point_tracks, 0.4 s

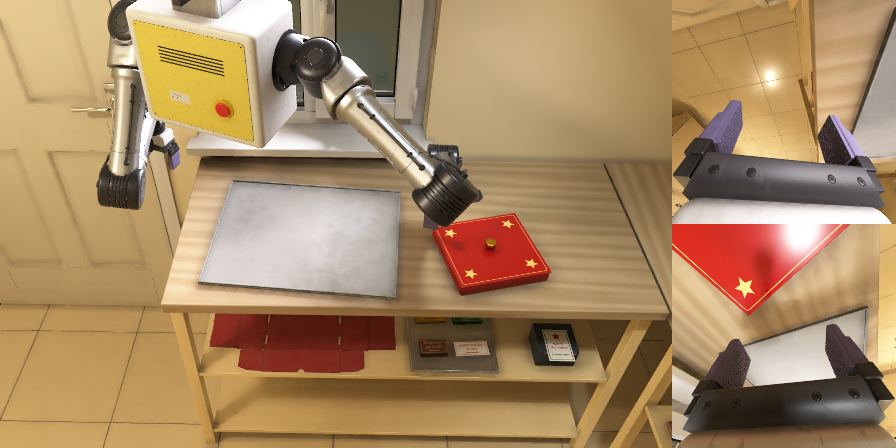R 259 -33 1707, 0 72 69, -29 66 -69, 94. L -515 -192 1898, 0 72 69, 92 28 -29, 94. Base. Camera 1319, 0 -72 -69
0: (438.8, 175.1, 1.624)
1: (437.6, 196.7, 1.747)
2: (429.6, 224.8, 1.668)
10: (150.9, 123.4, 1.816)
11: (175.4, 162.3, 1.882)
12: (142.6, 152.7, 1.915)
base: (0.000, 0.000, 0.000)

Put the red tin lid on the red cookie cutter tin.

0: (433.2, 173.7, 1.623)
1: (432.3, 195.4, 1.746)
2: (424.1, 223.4, 1.667)
10: (150.9, 123.3, 1.816)
11: (175.4, 162.2, 1.882)
12: (142.7, 152.6, 1.915)
